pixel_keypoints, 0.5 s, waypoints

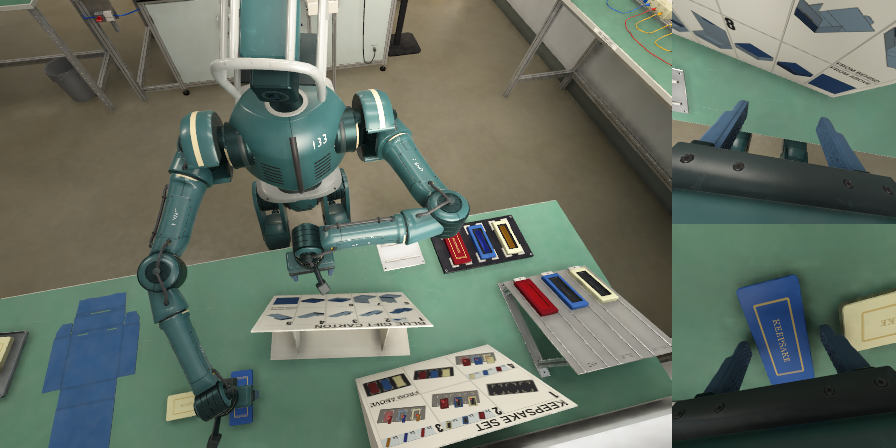R -269 481 839, -1 47 88, -99 11 -7, 82. L -63 135 816, -1 47 88, -98 16 -9, 82. Base. Camera 990, 1 -47 -88

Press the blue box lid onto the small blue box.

R390759506415754504391759506 L473548500 B500500500
